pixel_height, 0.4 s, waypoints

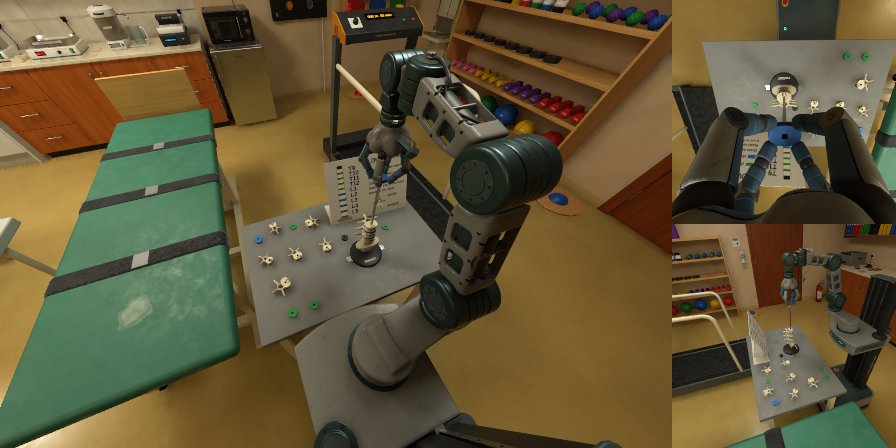R 132 421 513, 0 100 -1, -92 1 40, 35, tips 0 -26 157, 27 0 157, 0 28 157, -27 0 157. Base. Head -22 52. Camera 858, 0 78 62, 100 0 0

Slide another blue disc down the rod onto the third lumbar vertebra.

R381176431501500500485t500509497i486500494m499485494r515500494 B500500500
